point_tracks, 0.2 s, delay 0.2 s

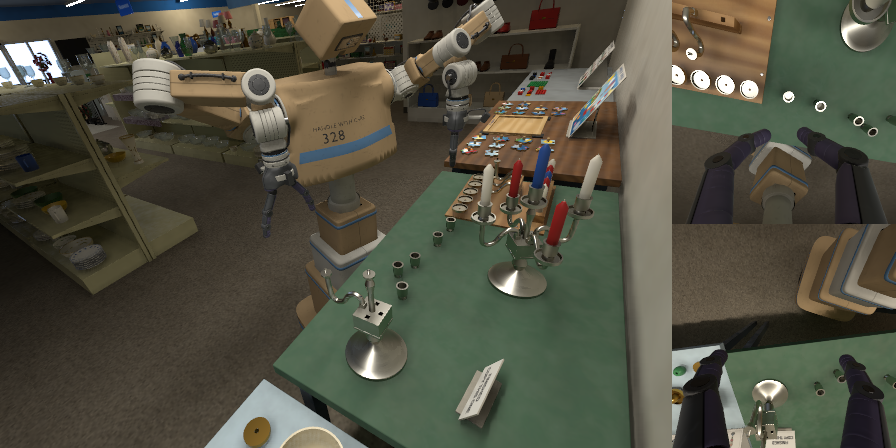R -115 -14 815, 13 84 53, 69 -46 56, 126, tips 0 -74 146, 0 74 147. L 356 -198 984, 12 84 53, -35 53 -77, 29, tips 0 23 146, 0 -23 146. Base. Camera 637, -12 -84 -53
0: (279.0, 173.5, 0.752)
1: (265.8, 231.0, 0.774)
2: (310.6, 205.0, 0.856)
3: (0.000, -0.074, 0.146)
4: (0.000, 0.074, 0.147)
10: (455.3, 117.8, 0.921)
11: (451.6, 160.9, 0.965)
12: (452.7, 154.8, 1.004)
13: (0.000, 0.023, 0.146)
14: (0.000, -0.023, 0.146)
base: (0.000, 0.000, 0.000)

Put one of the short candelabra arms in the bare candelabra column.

0: (279.3, 173.2, 0.752)
1: (266.1, 230.7, 0.774)
2: (310.8, 204.8, 0.856)
10: (477.4, 119.8, 0.960)
11: (472.4, 161.1, 1.005)
12: (474.1, 155.3, 1.041)
